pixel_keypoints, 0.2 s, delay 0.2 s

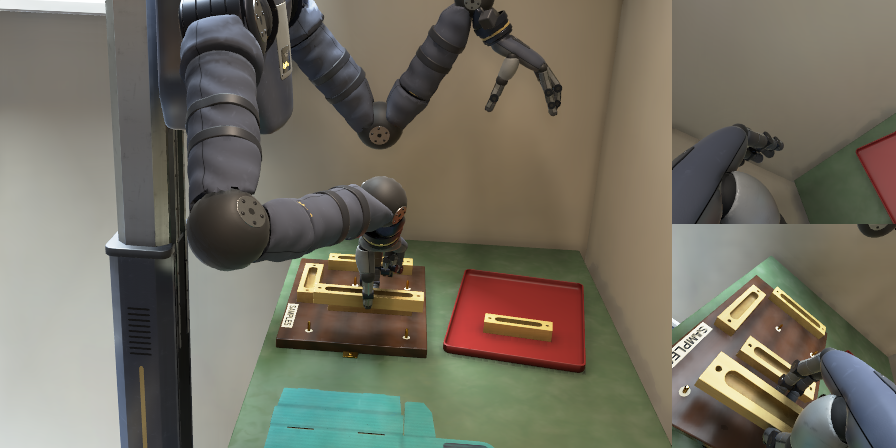R 53 114 1408, -3 94 35, 9 -34 93, 29, tips 15 25 124, 24 68 125, 7 68 125, -11 42 56, -22 42 51. L 348 -219 1633, -4 94 35, -100 -6 7, 96, tips 15 12 123, 21 -106 124, 4 -106 125, -13 -107 122, -28 -104 102. Camera 683, 4 -94 -35

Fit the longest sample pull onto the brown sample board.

R524524502521634507521620497t502520494i499490497m499489496r500500500l501499501 L690229500
